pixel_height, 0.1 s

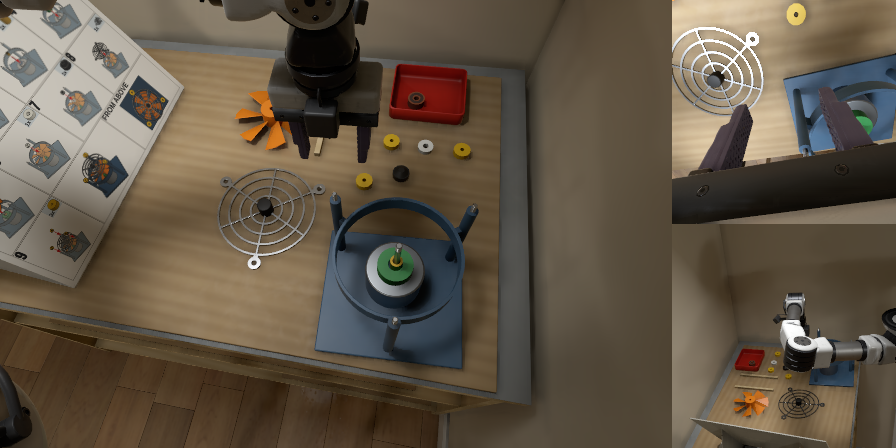R -30 421 312, 0 100 -1, 99 0 -13, 62. Base. Camera 605, -6 90 44, 100 6 0

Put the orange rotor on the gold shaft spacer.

R310128158501500500500 B500500500
